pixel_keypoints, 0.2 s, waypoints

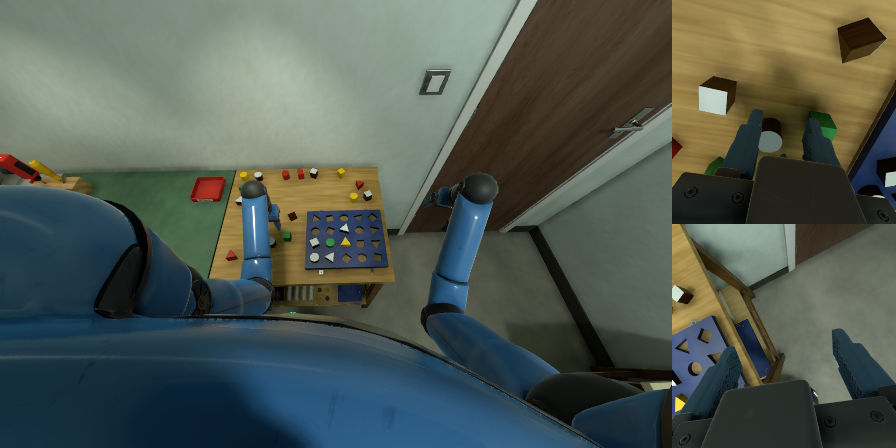R 349 -60 733, 11 8 99, 97 22 -13, 94. L -256 10 899, 1 49 87, 100 -4 1, 43. Base. Camera 1636, 0 -50 -87

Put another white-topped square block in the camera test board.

R620460500 L413479500430503500415503500 B500500500
